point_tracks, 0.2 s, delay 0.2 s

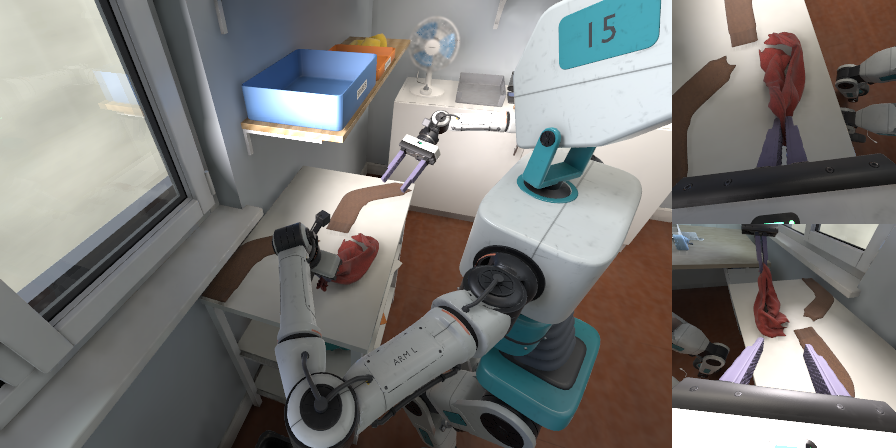R 193 -136 1092, -60 80 -6, -68 -47 56, 70. L -26 132 851, 21 38 90, 91 25 -32, 7. Base. Camera 1545, -2 -75 -66
0: (414.8, 153.5, 1.100)
1: (404.3, 187.5, 1.067)
2: (383.0, 176.6, 1.118)
10: (312.0, 261.3, 0.743)
11: (329.6, 276.0, 0.846)
12: (320.1, 272.8, 0.855)
base: (0.000, 0.000, 0.000)

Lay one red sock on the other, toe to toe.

0: (414.7, 153.5, 1.100)
1: (404.3, 187.6, 1.067)
2: (382.9, 176.6, 1.118)
10: (298.3, 275.0, 0.754)
11: (318.6, 290.4, 0.853)
12: (311.1, 286.4, 0.863)
